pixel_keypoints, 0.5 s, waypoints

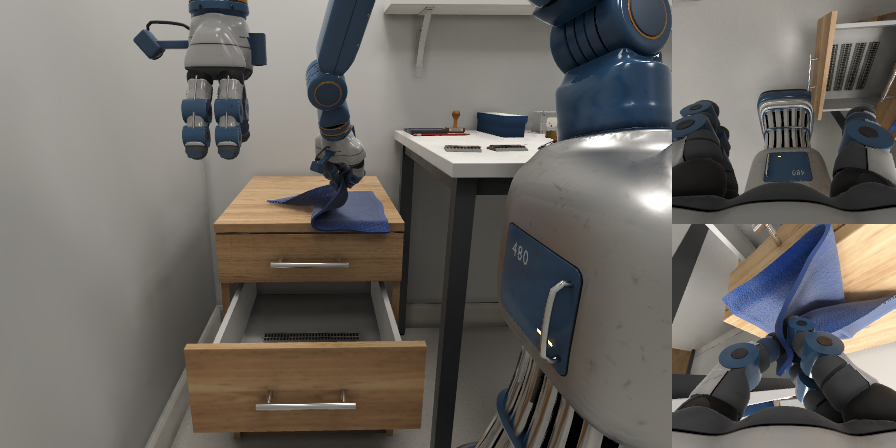R 20 -97 906, 17 67 72, -81 -31 49, 0, tips 0 -9 116, 19 7 119, -15 8 120. L -120 -102 478, 0 96 29, -3 -29 96, 115, tips 0 72 116, 15 -71 117, -15 -71 117. Camera 563, 0 -96 -29

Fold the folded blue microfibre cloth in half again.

R522371514528448506522441509t500510493i496494497m500492496 L383185500
